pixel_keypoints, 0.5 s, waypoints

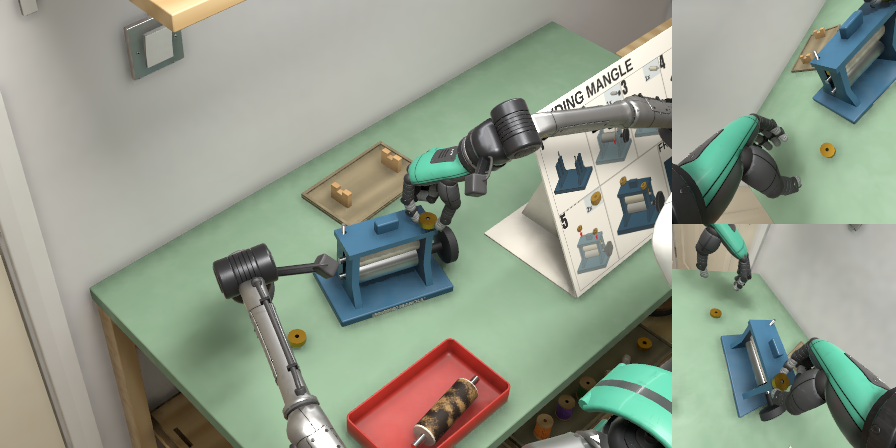R 135 -8 1453, -1 71 70, -91 -30 29, 12, tips 15 27 124, 15 64 126, 7 44 65, -10 41 57, -21 41 52. L -110 122 1394, -1 71 70, 14 69 -71, 56, tips 15 -11 124, 21 -82 126, 4 -82 125, -13 -83 121, -28 -85 109. Base. Camera 1967, 1 -71 -70

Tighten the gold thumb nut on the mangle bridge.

R596398500601496499577484501t496495500i504504500m500500501r500501501l500499501 L418539500424655501420598499t500500500i500500500m500500500r500500500l500500500 B500500500
